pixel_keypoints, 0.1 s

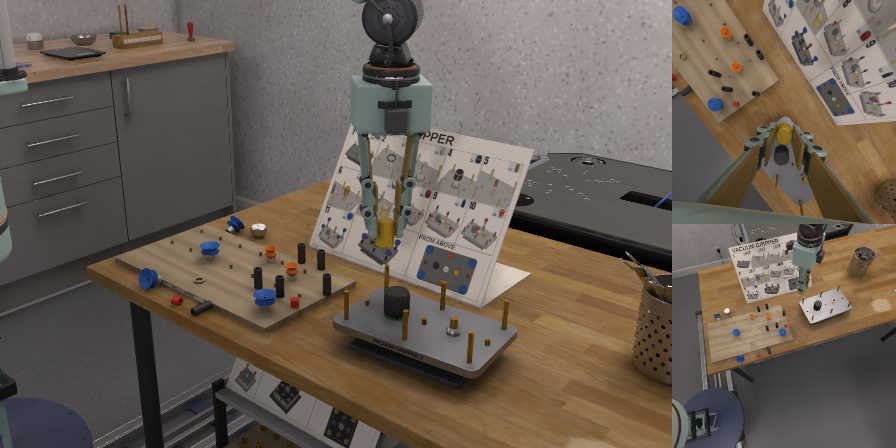R 84 -4 1279, -1 93 38, 99 -3 11, 30. Base. Camera 650, 0 -93 -37

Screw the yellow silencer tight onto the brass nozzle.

R561398484548503482569500485 B500500500
